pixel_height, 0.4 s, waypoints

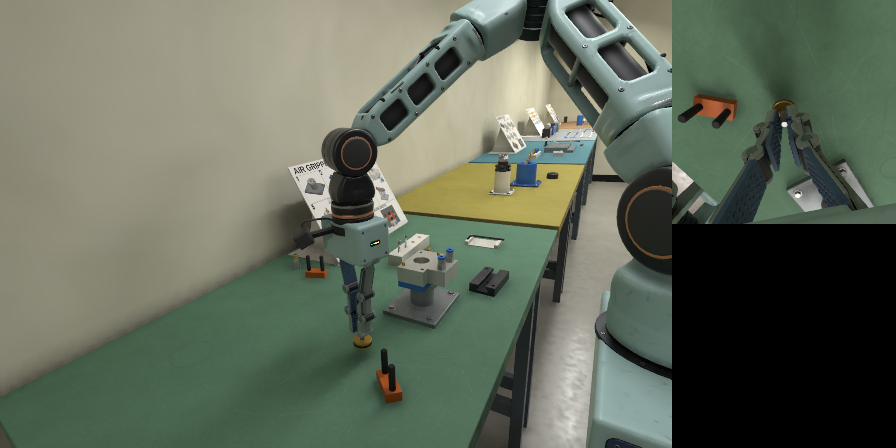R 13 336 525, 0 100 0, -59 0 81, 9. Base. Camera 400, -2 30 95, 100 8 0

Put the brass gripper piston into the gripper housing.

R358301100500500500492 B500500500
